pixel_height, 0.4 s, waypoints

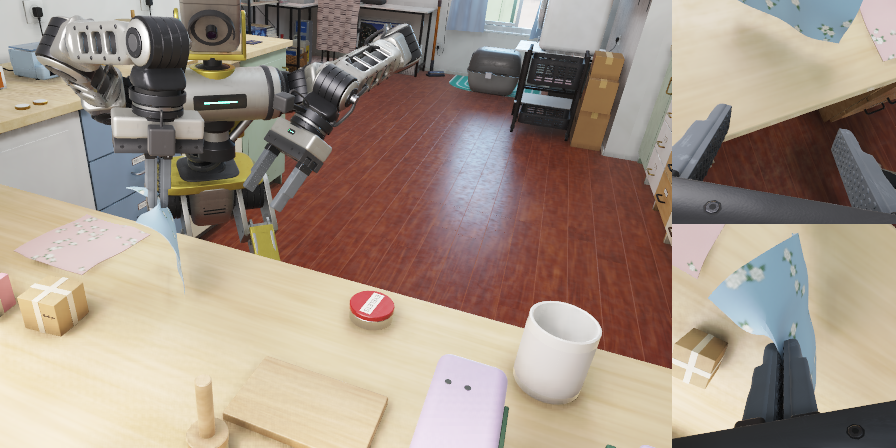R -231 325 660, -9 99 -5, 91 10 40, 3. L -96 365 780, -52 76 -39, -60 0 80, 79. Camera 466, 3 47 88, 100 -6 0

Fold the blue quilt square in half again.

R155205124493474516497 L264192101
